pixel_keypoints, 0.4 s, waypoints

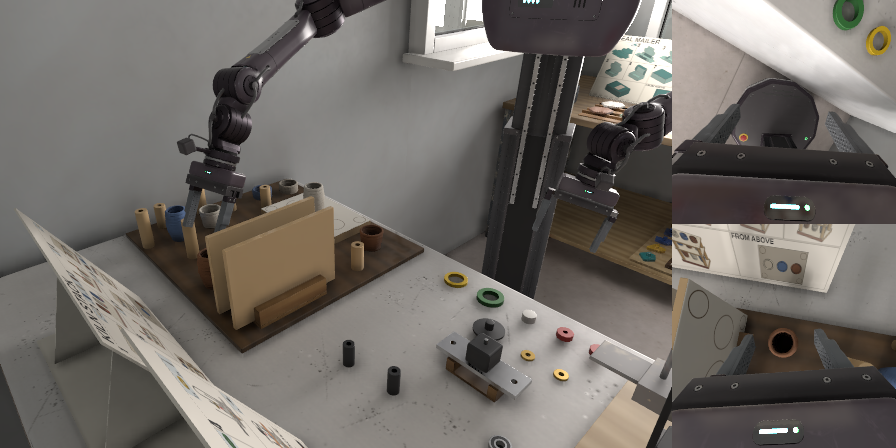R -262 5 961, -26 96 6, -83 -26 49, 76. L 489 24 1035, -25 89 38, -89 -37 26, 110. Base. Camera 1322, -1 -87 -49

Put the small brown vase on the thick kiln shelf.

R383415501385512501351493501 L752438500696499500758533500 B500500508
